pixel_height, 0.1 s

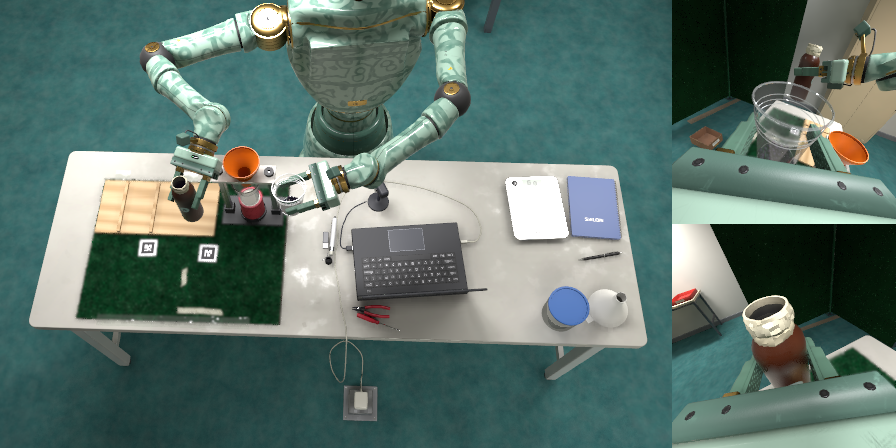R -372 1383 709, -32 34 -89, -94 1 34, 53. L -122 1402 727, -95 21 -24, -24 0 97, 66. Base. Camera 1801, 0 91 42, 100 0 0

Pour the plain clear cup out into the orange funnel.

R183199418500500500490 L287196399500500500498 B492465497
